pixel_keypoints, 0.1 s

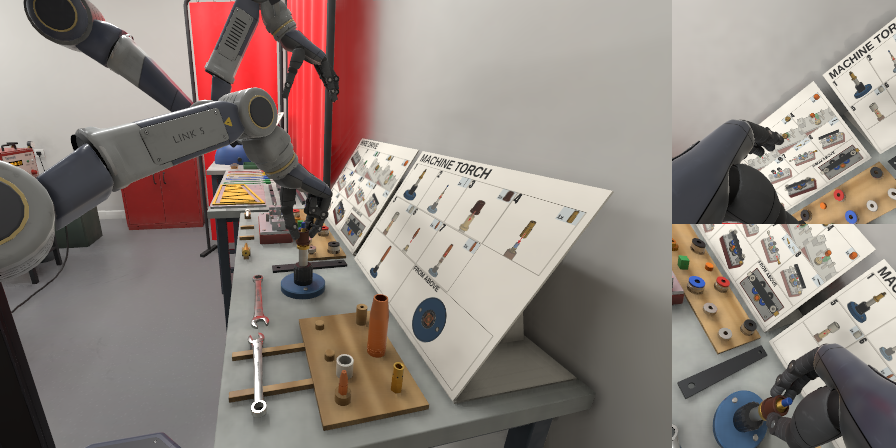R -62 13 606, -3 95 32, 74 -19 65, 15, tips 16 30 124, 24 59 125, 6 60 125, -10 43 56, -22 42 51. L -62 -311 759, -4 95 31, -97 4 -23, 96, tips 15 12 123, 21 -106 124, 4 -106 125, -13 -107 122, -28 -104 102. Base. Camera 328, 4 -95 -32

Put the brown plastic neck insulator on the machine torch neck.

R467417501462512508471509493t501512497i499493498m500493497r500500500l500500500 L474221500449304500497308500 B500500500
